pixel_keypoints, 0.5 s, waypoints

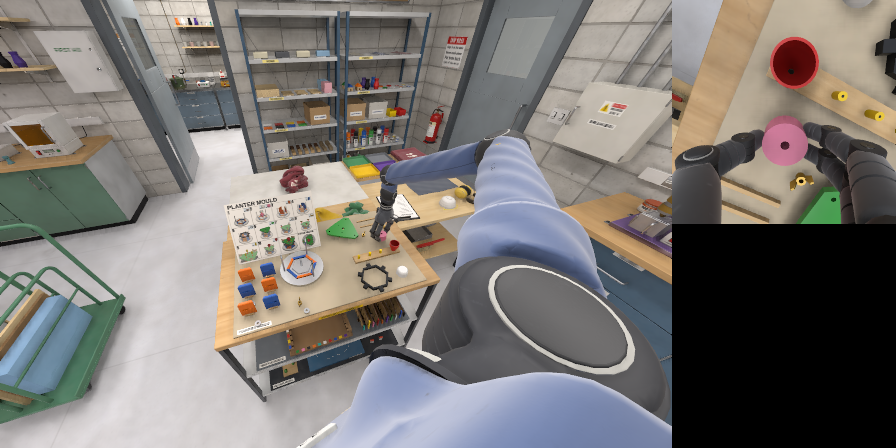R 244 56 1205, 1 76 65, -75 43 -50, 46, tips 0 -35 176, 15 33 178, -15 33 178. Base. Camera 1752, 0 -76 -65

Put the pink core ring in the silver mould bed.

R515491415517515418510522422t500514496i500488497m500488497 B500500500
